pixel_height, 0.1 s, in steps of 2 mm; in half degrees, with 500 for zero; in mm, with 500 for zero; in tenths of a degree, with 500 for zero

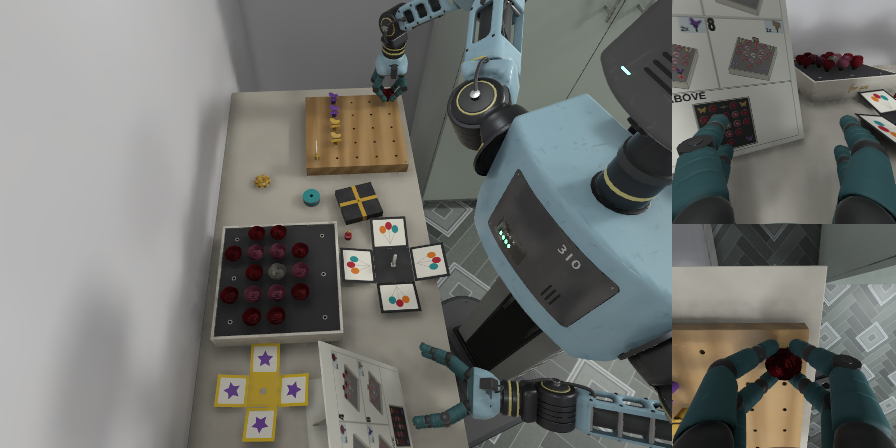R 147 820 956, 0 100 -1, 100 0 5, 10, tips 19 -13 130, 19 13 130, -19 10 130, -19 -13 130. L 163 826 154, -95 26 19, 20 0 98, 112, tips 19 66 131, 19 -66 131, -19 -66 131, -19 66 131. Base. Camera 1642, 0 85 53, 100 1 0

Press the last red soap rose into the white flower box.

R388086422500500500490t500503499i500493497m500495498r500507497 L423384408500500500500t500500500i500500500m500500500 B500500500
